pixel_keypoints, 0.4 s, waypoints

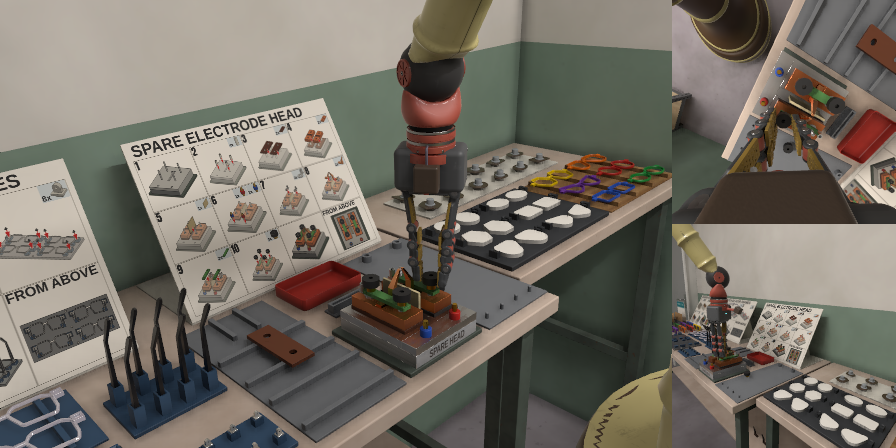R 135 61 925, 5 92 38, -96 -6 28, 23. Base. Camera 1342, -5 -92 -38

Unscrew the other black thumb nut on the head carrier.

R593445499613562505573565493
